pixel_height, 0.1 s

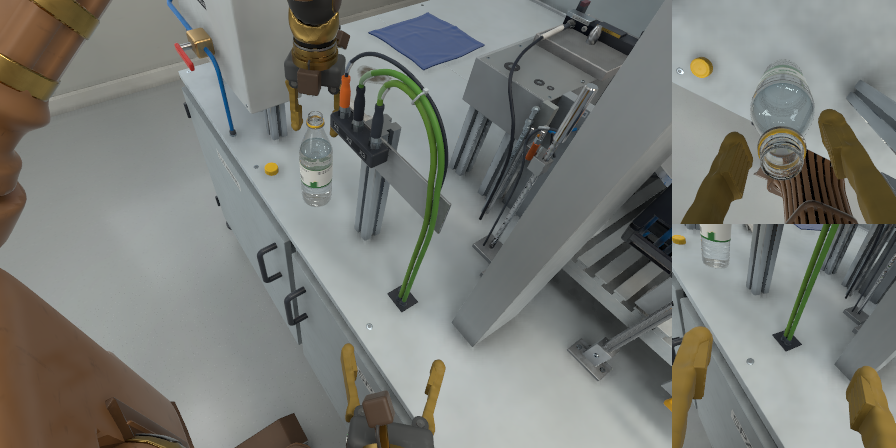R 85 501 154, 16 34 92, 99 -1 -17, 100. L -23 432 550, 0 100 0, 98 0 -22, 52. Camera 630, 2 80 60, 100 -3 0

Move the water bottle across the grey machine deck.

R391364129 L315122198500500500460
